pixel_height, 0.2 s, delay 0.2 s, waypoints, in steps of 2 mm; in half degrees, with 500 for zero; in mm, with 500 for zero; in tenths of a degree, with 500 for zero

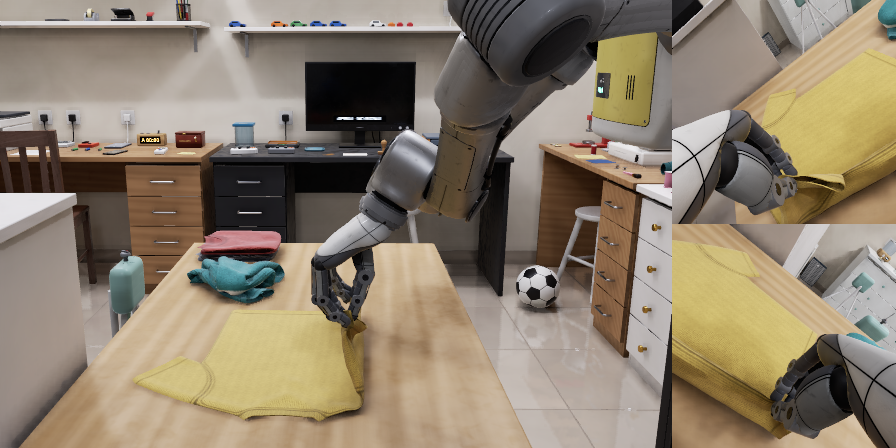R 27 407 1144, 13 99 0, -99 13 2, 0, tips 18 47 132, 25 60 135, 6 58 134, -11 55 132. L 18 347 895, 11 99 -1, 99 -11 -1, 0, tips 18 -47 132, 24 -60 135, 7 -59 134, -11 -56 132. Base. Camera 1222, 0 24 97, 100 0 0

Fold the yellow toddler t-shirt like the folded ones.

R342293407500500486500t500508497i499492497m500498499r500501500 L322313435500509494500t500493497i499506498m500502499 B500500500
